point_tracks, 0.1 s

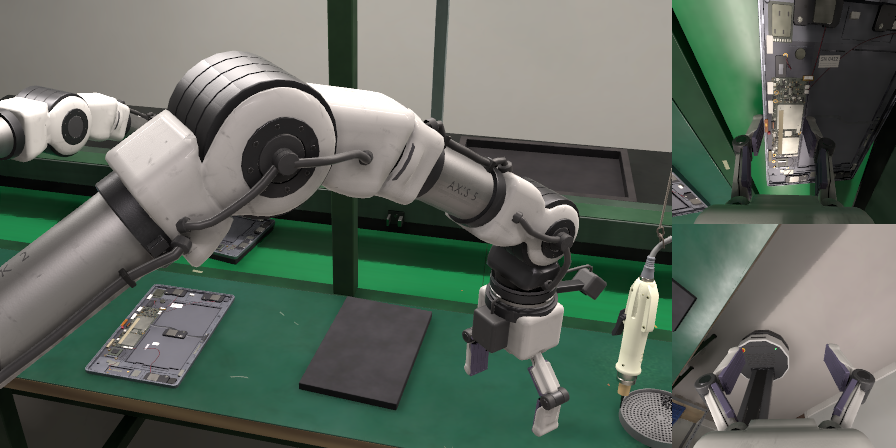R 184 187 828, 1 87 49, 50 42 -76, 96. L -300 25 1583, 6 82 57, 42 -54 73, 49. Camera 1574, -2 -87 -49
0: (518.8, 306.6, 0.769)
1: (472.8, 367.8, 0.872)
2: (545.7, 432.1, 0.784)
10: (177.8, 185.4, 1.514)
11: (197.4, 225.9, 1.608)
12: (178.5, 244.5, 1.557)

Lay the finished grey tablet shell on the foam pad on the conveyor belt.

0: (518.7, 306.5, 0.769)
1: (472.8, 367.7, 0.872)
2: (545.7, 431.9, 0.784)
10: (177.5, 185.4, 1.515)
11: (199.1, 224.0, 1.614)
12: (176.0, 246.7, 1.552)
